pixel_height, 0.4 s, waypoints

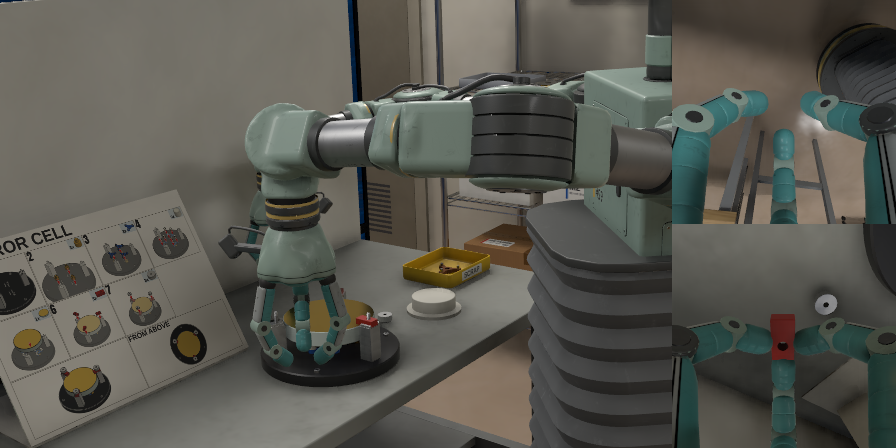R -136 551 1678, -1 100 -1, -57 -1 -82, 15, tips 0 -18 133, 14 8 133, -11 6 132. L -64 437 1030, 0 100 0, -2 0 100, 29, tips 0 23 146, 20 -11 147, -19 -11 147. Base. Camera 647, -2 27 96, 100 6 0

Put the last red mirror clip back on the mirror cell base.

R268198245500479500485t500504498i495495496m503498498 L302348210500500500501t500500500i500500500m500500500 B500500500
